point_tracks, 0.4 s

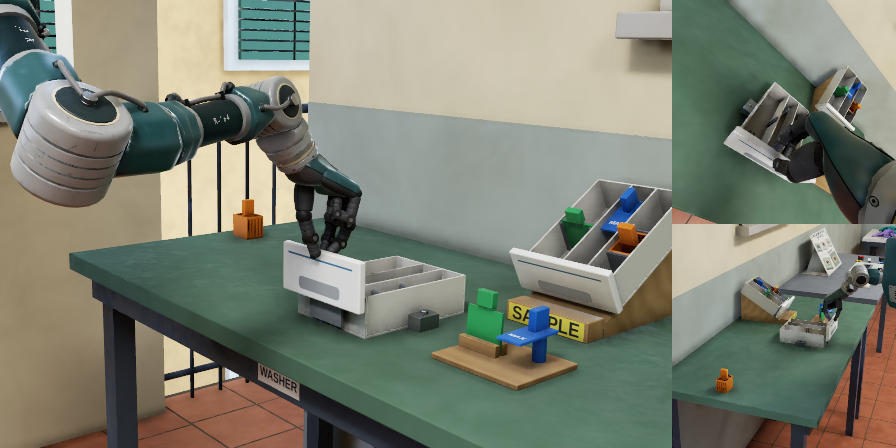R -17 32 1229, 0 99 17, 77 -11 63, 7, tips 15 33 125, 24 55 125, 6 55 125, -10 43 56, -22 42 51. Base. Camera 395, 2 -98 -20
0: (322.1, 159.7, 1.209)
1: (314.8, 246.9, 1.220)
2: (330.0, 244.5, 1.237)
3: (0.015, 0.033, 0.125)
4: (0.024, 0.055, 0.125)
5: (0.006, 0.055, 0.125)
6: (-0.010, 0.043, 0.056)
7: (-0.022, 0.042, 0.051)
base: (0.000, 0.000, 0.000)

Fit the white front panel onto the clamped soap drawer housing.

0: (322.2, 167.6, 1.209)
1: (316.8, 254.2, 1.224)
2: (328.0, 252.3, 1.237)
3: (0.016, 0.051, 0.119)
4: (0.022, 0.047, 0.122)
5: (0.005, 0.045, 0.119)
